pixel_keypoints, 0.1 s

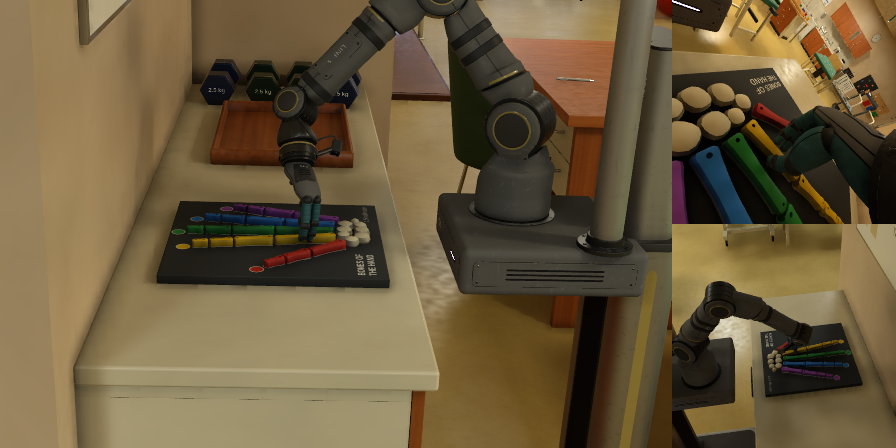R -51 14 1724, -10 95 31, 22 32 -92, 15, tips 12 23 105, 18 52 106, 4 51 106. Base. Camera 658, 4 -93 -35

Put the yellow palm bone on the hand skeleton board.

R475394498467492499471503496t500500500i500503500m500503500 B500500500
